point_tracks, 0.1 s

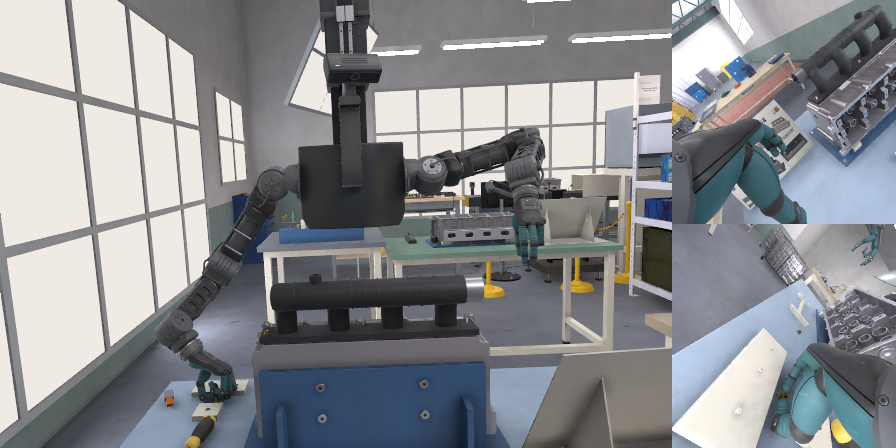R -300 457 1194, 7 99 -13, 100 -8 -6, 4, tips 17 30 106, 19 55 107, 6 43 74, -10 40 66. L 453 74 1127, 4 99 12, 18 -13 98, 80, tips 15 1 124, 23 -95 125, 6 -95 126, -10 -40 66. Base. Camera 583, -5 -99 -12
0: (215.6, 353.8, 1.210)
1: (212.6, 402.3, 1.195)
2: (221.9, 401.8, 1.193)
3: (0.017, 0.030, 0.106)
4: (0.019, 0.055, 0.107)
5: (0.006, 0.043, 0.074)
6: (-0.010, 0.040, 0.066)
10: (523.5, 204.0, 1.112)
11: (518.8, 249.8, 1.176)
12: (527.6, 257.8, 1.078)
13: (0.015, 0.001, 0.124)
14: (0.023, -0.095, 0.125)
15: (0.006, -0.095, 0.126)
16: (-0.010, -0.040, 0.066)
base: (0.000, 0.000, 0.000)

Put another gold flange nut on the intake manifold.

0: (215.5, 354.5, 1.212)
1: (212.5, 402.9, 1.196)
2: (221.7, 402.4, 1.195)
3: (0.017, 0.029, 0.107)
4: (0.019, 0.054, 0.108)
10: (523.4, 204.0, 1.113)
11: (518.7, 249.8, 1.177)
12: (527.6, 257.8, 1.079)
15: (0.006, -0.095, 0.125)
